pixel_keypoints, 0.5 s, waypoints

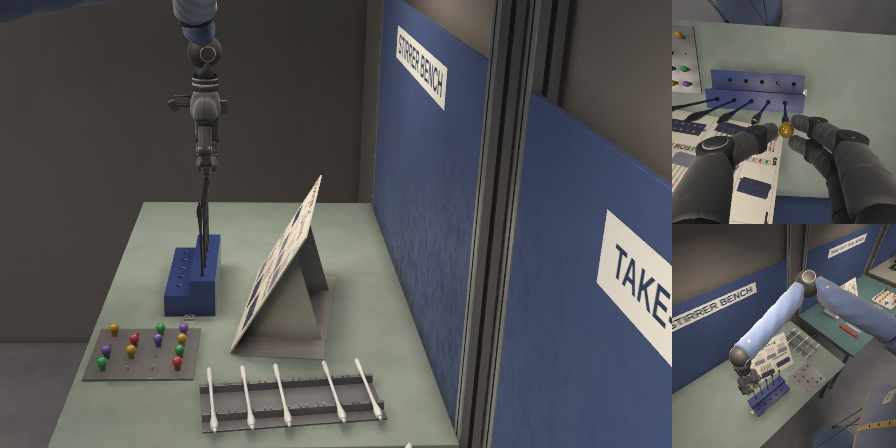R -305 -142 2054, -3 94 34, -8 -34 94, 14, tips 0 -19 176, 15 18 178, -15 17 177. Base. Camera 866, 3 -94 -34

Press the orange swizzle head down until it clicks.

R370331499370408500371403497t500504500i500497500m500497501 B500500500
